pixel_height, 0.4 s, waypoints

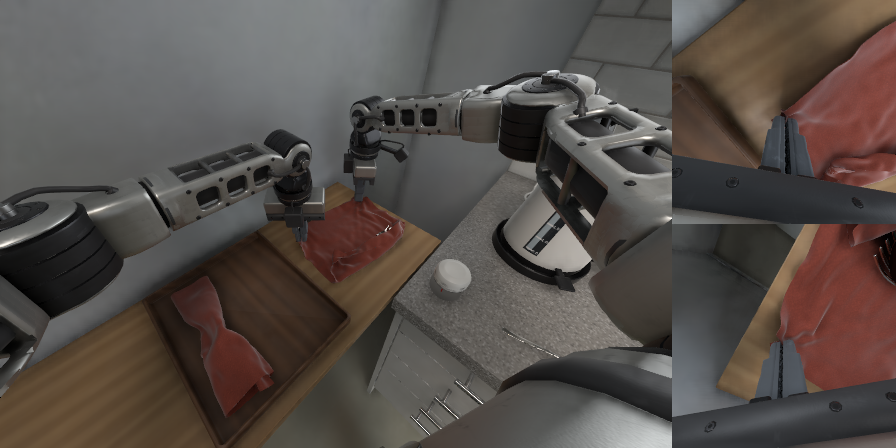R 60 408 515, -3 100 0, 1 0 -100, 1. L -77 409 375, 0 100 7, 100 0 1, 2. Base. Head -22 45. Camera 443, 0 71 71, 100 0 0

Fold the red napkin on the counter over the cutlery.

R364187067501500502499 L304229066502500502501 B500500500 E500500
